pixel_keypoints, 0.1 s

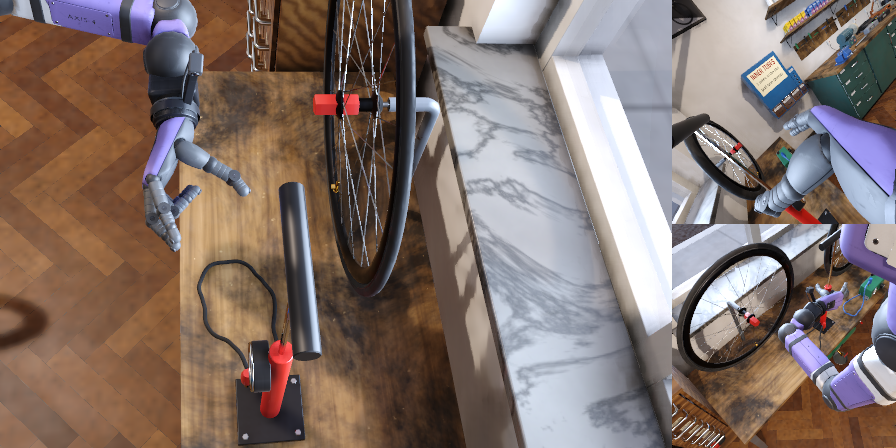R -167 -14 895, 66 75 -4, -68 59 -43, 93, tips 15 -10 122, 24 103 119, 6 105 123, -9 31 78, -19 33 71. Base. Camera 1282, 13 -49 -86

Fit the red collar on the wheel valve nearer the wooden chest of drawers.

R312390516t500500500i500500500m500500500r500500500l501500500 B500500500
